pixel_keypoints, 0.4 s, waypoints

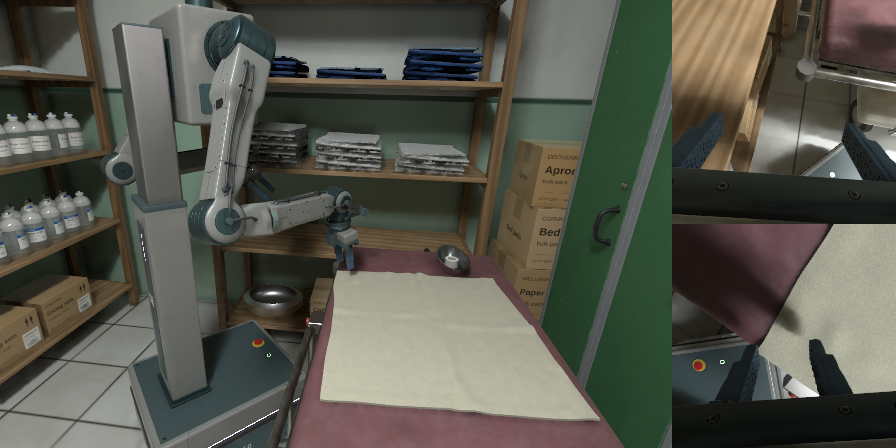R 28 117 1123, 13 89 45, 56 31 -77, 45. L -261 -120 1420, 71 67 22, -1 33 -94, 110. Camera 1199, 2 -94 -33

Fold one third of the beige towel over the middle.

R495516521498559519512567522 L409421500430459500436447500
